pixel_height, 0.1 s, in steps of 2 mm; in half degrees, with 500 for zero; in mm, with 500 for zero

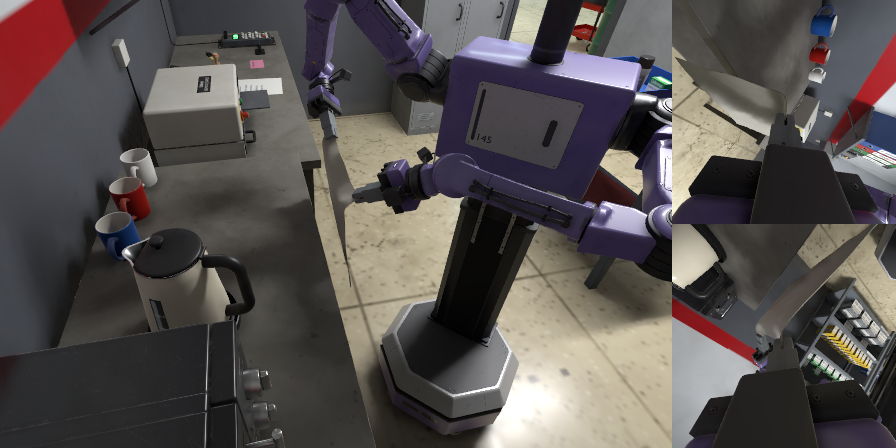R -12 521 951, 18 50 -85, 53 68 51, 2. L 54 521 690, -78 50 37, -45 -87 21, 2. Camera 1613, 0 66 75, 100 0 0

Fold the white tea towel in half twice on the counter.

R309147534501505501498 L336210533502489508498
